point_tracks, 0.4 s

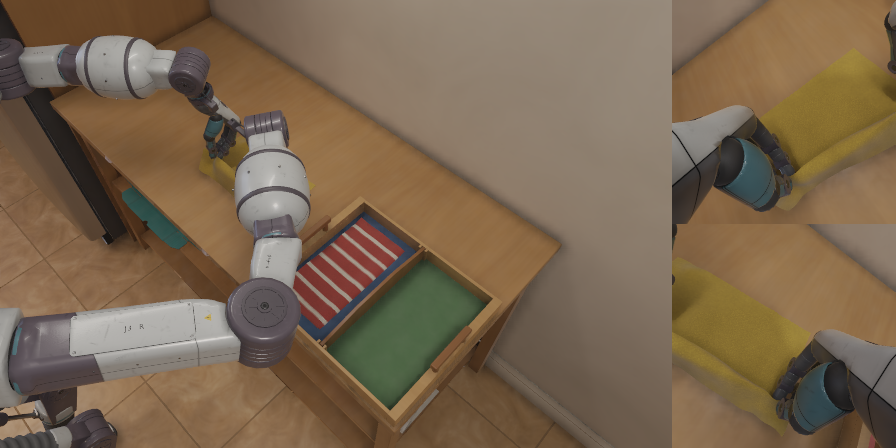R -162 -55 1346, -33 79 51, 63 -22 75, 0, tips 21 55 151, 31 69 154, 6 67 152. L -321 -189 1434, -33 79 51, -62 23 -75, 0, tips 22 -55 151, 31 -70 154, 5 -66 153. Base. Camera 1114, -1 -59 -81
0: (283.7, 159.8, 1.285)
1: (267.1, 201.8, 1.338)
2: (272.8, 200.3, 1.353)
3: (0.021, 0.055, 0.151)
4: (0.031, 0.069, 0.154)
5: (0.006, 0.067, 0.152)
10: (223.9, 111.0, 1.372)
11: (210.8, 152.3, 1.426)
12: (216.7, 151.3, 1.441)
13: (0.022, -0.055, 0.151)
14: (0.031, -0.070, 0.154)
15: (0.005, -0.066, 0.153)
base: (0.000, 0.000, 0.000)

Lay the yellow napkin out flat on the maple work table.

0: (285.3, 161.5, 1.294)
1: (272.1, 202.4, 1.357)
2: (277.9, 200.3, 1.371)
3: (0.025, 0.076, 0.141)
4: (0.029, 0.050, 0.146)
5: (0.006, 0.062, 0.150)
10: (225.8, 114.0, 1.384)
11: (216.1, 154.4, 1.446)
12: (222.1, 152.9, 1.460)
13: (0.024, -0.070, 0.144)
14: (0.029, -0.054, 0.148)
15: (0.006, -0.062, 0.151)
